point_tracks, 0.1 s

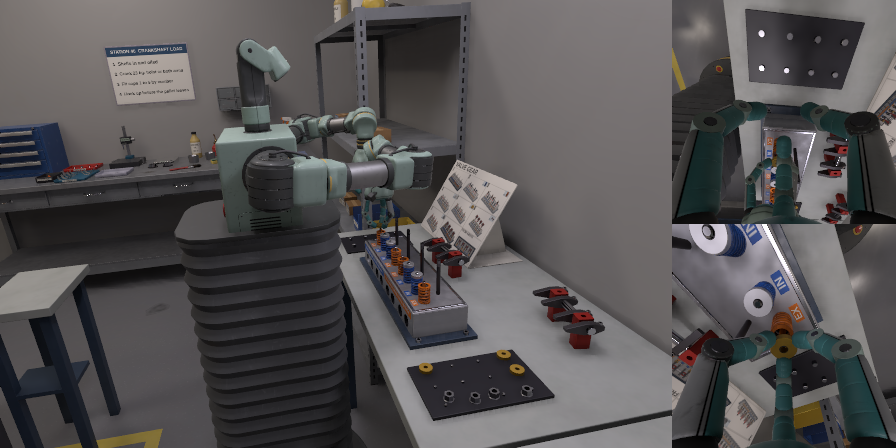R 142 -2 1374, 6 94 34, -64 -22 73, 21, tips 0 -18 146, 15 9 145, -17 10 146. L 110 -120 1501, 6 94 34, 70 -28 65, 41, tips 0 28 146, 25 -14 146, -25 -14 147. Base. Camera 625, -6 -94 -34
0: (378.0, 186.4, 1.334)
1: (383.7, 223.8, 1.359)
2: (374.5, 221.0, 1.390)
3: (0.000, -0.018, 0.146)
4: (0.015, 0.009, 0.145)
5: (-0.017, 0.010, 0.146)
10: (364.9, 155.2, 1.461)
11: (371.8, 187.1, 1.521)
12: (360.5, 191.0, 1.481)
13: (0.000, 0.028, 0.146)
14: (0.025, -0.014, 0.146)
15: (-0.025, -0.014, 0.147)
base: (0.000, 0.000, 0.000)

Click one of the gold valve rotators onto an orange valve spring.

0: (378.6, 186.7, 1.331)
1: (382.5, 223.6, 1.362)
2: (376.6, 221.8, 1.382)
3: (0.000, -0.003, 0.138)
4: (-0.003, 0.002, 0.136)
5: (0.002, -0.002, 0.134)
10: (364.9, 155.2, 1.461)
11: (371.7, 187.1, 1.521)
12: (360.5, 191.0, 1.481)
13: (0.000, 0.027, 0.146)
14: (0.024, -0.014, 0.146)
